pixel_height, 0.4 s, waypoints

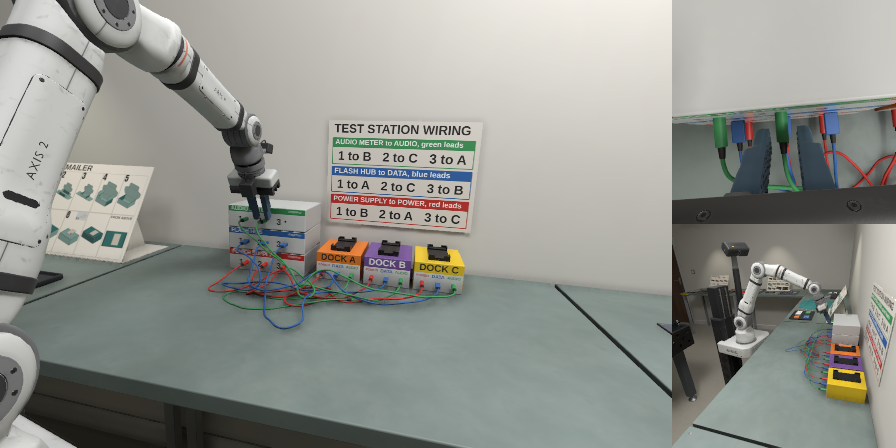R -184 158 870, 10 90 42, 97 0 -23, 21. Base. Camera 324, 1 20 98, 100 -4 0

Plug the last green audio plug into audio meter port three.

R273208190485518505500 B500500500
